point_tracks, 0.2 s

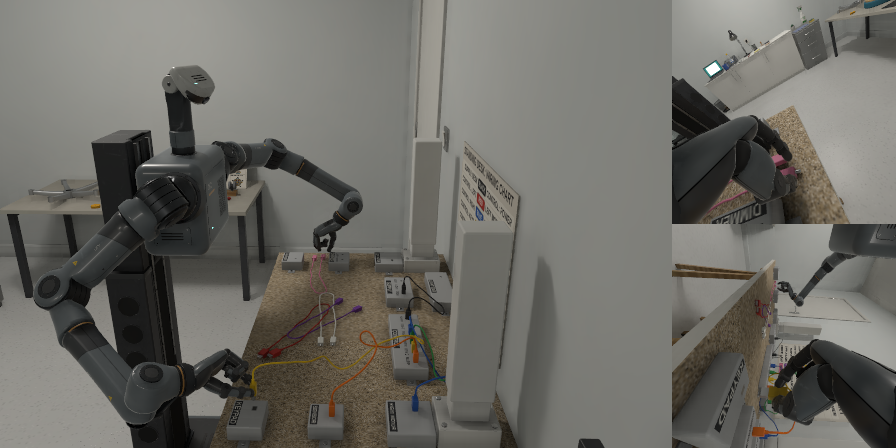R -186 348 1148, 87 46 19, 13 -58 80, 2, tips 17 33 123, 24 58 124, 6 45 63, -14 43 56. L -45 95 2033, -1 89 45, 100 -4 9, 9, tips 17 -29 123, 25 -64 125, 6 -44 75, -13 -40 66. Base. Camera 808, 0 -94 -34
0: (197.3, 362.1, 1.124)
1: (247.2, 389.1, 1.139)
2: (249.8, 380.7, 1.156)
3: (0.017, 0.033, 0.123)
4: (0.024, 0.058, 0.124)
5: (0.006, 0.045, 0.063)
6: (-0.014, 0.043, 0.056)
10: (323.1, 219.6, 1.978)
11: (326.9, 247.7, 2.034)
12: (319.4, 248.0, 2.032)
13: (0.017, -0.029, 0.123)
14: (0.025, -0.064, 0.125)
15: (0.006, -0.044, 0.075)
16: (-0.013, -0.040, 0.066)
base: (0.000, 0.000, 0.000)

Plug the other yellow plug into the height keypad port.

0: (197.9, 366.8, 1.128)
1: (247.6, 393.5, 1.144)
2: (250.1, 385.8, 1.160)
3: (0.020, 0.041, 0.121)
4: (0.023, 0.050, 0.121)
6: (-0.013, 0.042, 0.057)
10: (323.2, 219.7, 1.979)
11: (327.0, 247.7, 2.034)
12: (319.4, 248.0, 2.032)
14: (0.026, -0.065, 0.124)
15: (0.006, -0.044, 0.074)
base: (0.000, 0.000, 0.001)
